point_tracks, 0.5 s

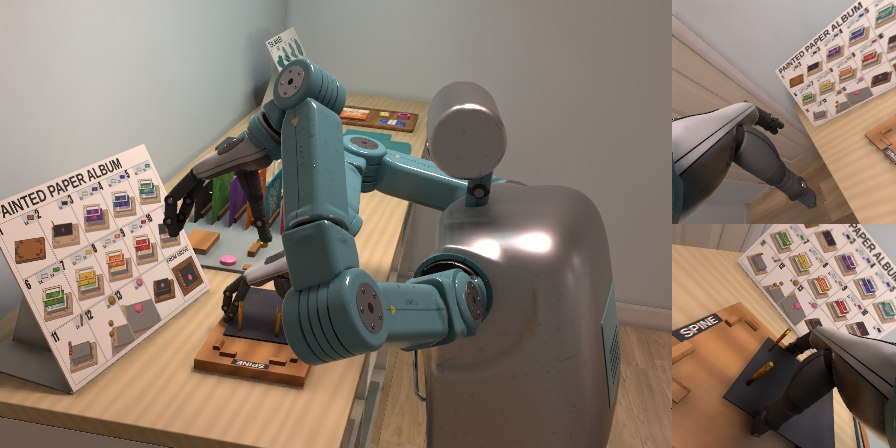R -127 167 1456, -11 93 36, -98 -15 10, 96, tips 14 -16 121, 21 107 124, 4 108 124. L -151 7 1112, -9 93 35, 99 11 -5, 96, tips 15 12 123, 21 -106 124, 4 -106 125. Base. Camera 717, 9 -93 -35
0: (266.8, 256.2, 1.413)
1: (294.1, 325.6, 1.450)
2: (228.3, 314.4, 1.461)
3: (0.014, -0.016, 0.121)
4: (0.021, 0.107, 0.124)
5: (0.004, 0.108, 0.124)
10: (223.6, 140.0, 1.070)
11: (263.6, 233.3, 1.110)
12: (176.4, 223.4, 1.115)
13: (0.015, 0.012, 0.123)
14: (0.021, -0.106, 0.124)
15: (0.004, -0.106, 0.125)
base: (0.000, 0.000, 0.000)

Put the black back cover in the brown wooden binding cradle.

0: (270.4, 260.5, 1.400)
1: (297.6, 330.5, 1.437)
2: (232.5, 319.2, 1.450)
3: (0.016, -0.011, 0.123)
4: (0.021, 0.104, 0.125)
5: (0.004, 0.107, 0.124)
10: (223.5, 140.0, 1.070)
11: (263.5, 233.3, 1.110)
12: (176.3, 223.4, 1.115)
